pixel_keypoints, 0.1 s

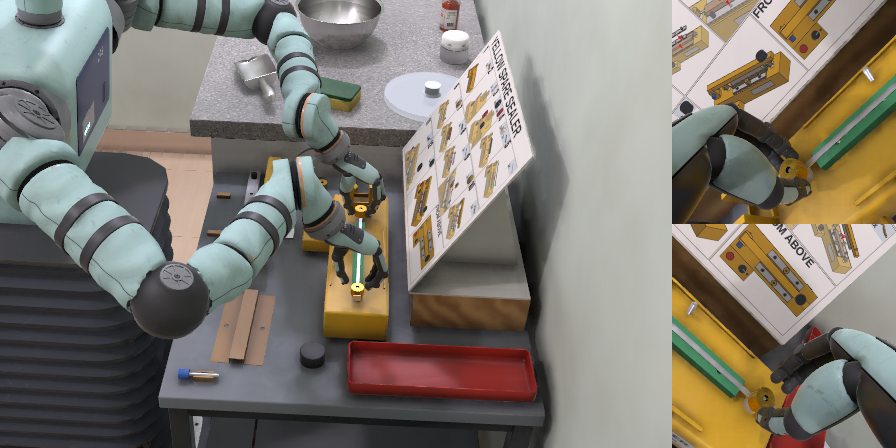R 33 85 1336, -4 80 60, 100 8 -4, 24, tips 12 21 104, 18 57 105, 3 58 105. L 42 -25 1514, -3 80 60, -100 -4 0, 17, tips 13 -25 105, 18 -54 106, 3 -54 106. Base. Camera 1769, 4 -80 -60

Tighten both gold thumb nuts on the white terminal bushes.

R525487500507578500533582500t500500500i500500500m500500500 L527390500518476500529477500t500499500i500501500m500503500 B500500500
